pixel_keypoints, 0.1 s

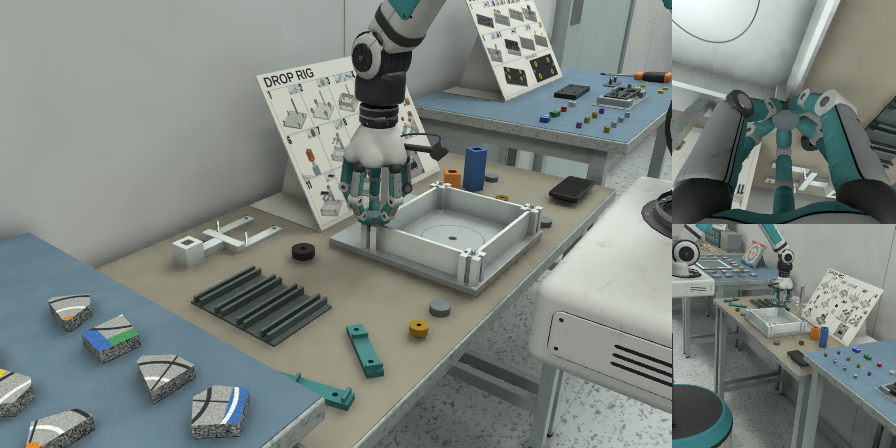R 63 -19 973, -1 91 43, -96 10 -24, 24, tips 0 -18 146, 20 -6 146, 13 18 146, -12 16 146, -17 -5 146. Base. Camera 471, 0 -91 -42

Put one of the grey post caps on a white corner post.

R540377502546480500528483504t500514492i482508489m486483487r516482486l516506491 B500500500
